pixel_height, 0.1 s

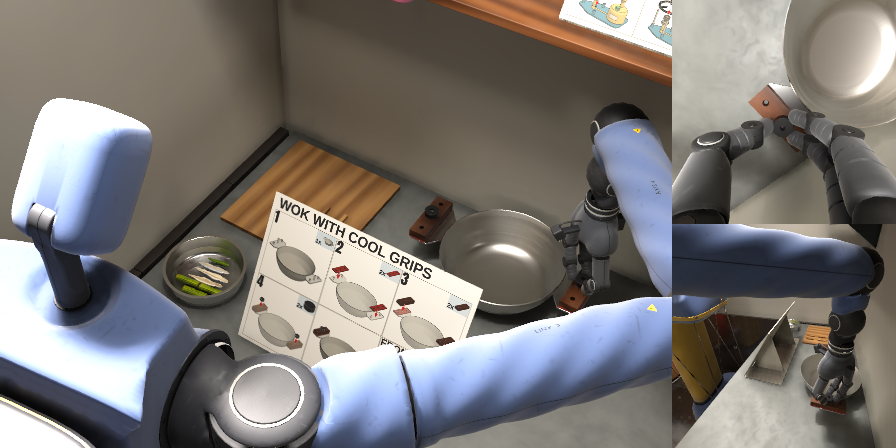R 436 1425 1195, 0 100 0, -20 0 98, 17, tips 0 -24 176, 15 15 178, -15 15 178. Base. Camera 1549, -1 73 68, 100 1 0

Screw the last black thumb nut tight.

R583275124500533500485t500505499i500494498m500497499 B500500500
